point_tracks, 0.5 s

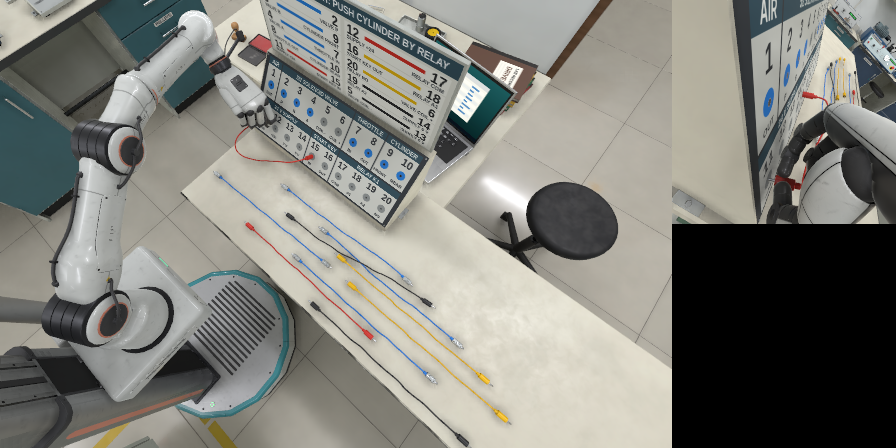R -255 -337 1020, -1 41 91, 75 61 -27, 0, tips 25 53 155, 30 79 157, 9 64 89, -14 61 79, -31 60 72. Base. Camera 892, -5 -35 -93
0: (250.1, 94.0, 0.911)
1: (256.8, 121.1, 1.022)
2: (260.9, 124.2, 1.017)
3: (0.025, 0.053, 0.155)
4: (0.030, 0.079, 0.157)
5: (0.009, 0.064, 0.089)
6: (-0.014, 0.061, 0.079)
7: (-0.031, 0.060, 0.072)
base: (0.000, 0.000, 0.000)

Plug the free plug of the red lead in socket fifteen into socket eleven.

0: (251.5, 93.7, 0.915)
1: (258.1, 120.7, 1.027)
2: (262.1, 123.8, 1.021)
3: (0.028, 0.077, 0.142)
4: (0.031, 0.055, 0.141)
5: (0.009, 0.065, 0.089)
